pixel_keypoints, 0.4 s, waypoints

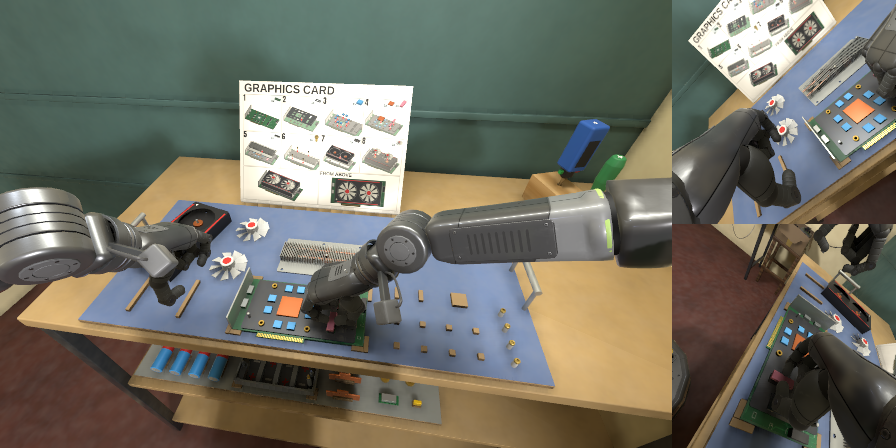R -8 172 540, 1 78 62, -98 -11 15, 2, tips 18 34 106, 18 57 108, 7 45 62, -10 42 56, -22 42 51. L -228 89 490, 2 74 68, -27 66 -70, 26, tips 16 -18 107, 16 -75 107, 6 -44 74, -10 -40 66, -21 -39 59. Base. Camera 515, -2 -74 -68

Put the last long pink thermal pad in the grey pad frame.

R494577506500647506491645504t501505497i501495497m500500500r500500501l501499501 L327499500348599500365565500t500500500i500500500m500500500r500500500l500500500
